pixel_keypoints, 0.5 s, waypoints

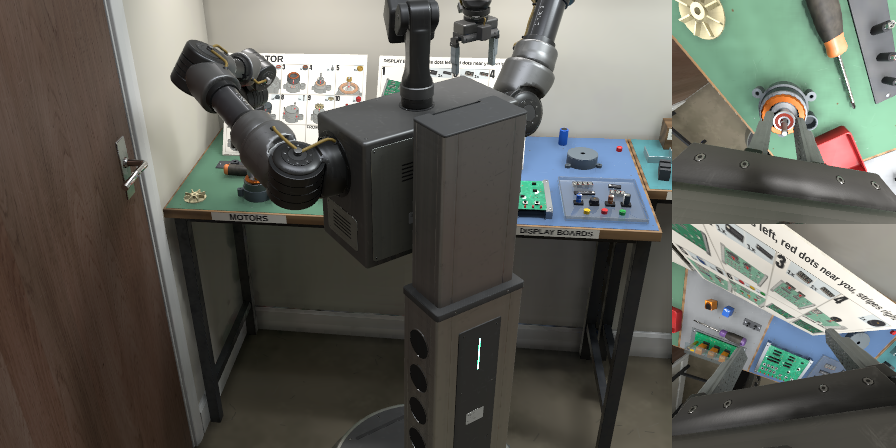R 364 -421 1995, 4 86 51, 87 -29 40, 110. L -208 -142 1981, 4 86 51, 80 -33 50, 29. Base. Camera 962, -4 -86 -51

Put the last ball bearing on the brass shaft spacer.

R638195500 L416355500430413501411423499 B500500500
